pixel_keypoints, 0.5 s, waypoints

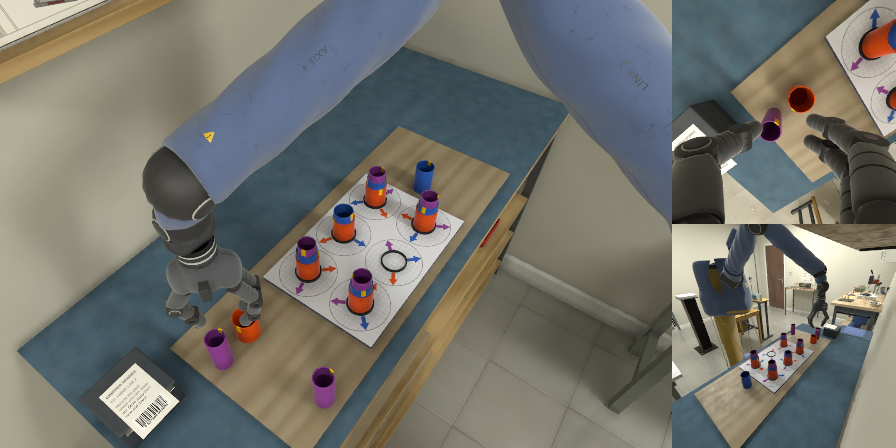R -199 157 847, 2 64 76, 98 -17 13, 56, tips 0 -40 177, 15 38 178, -15 38 178. Camera 887, 0 -65 -76

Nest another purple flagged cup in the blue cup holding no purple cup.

R358600489350660491397651488t500500500i500500500m500500500
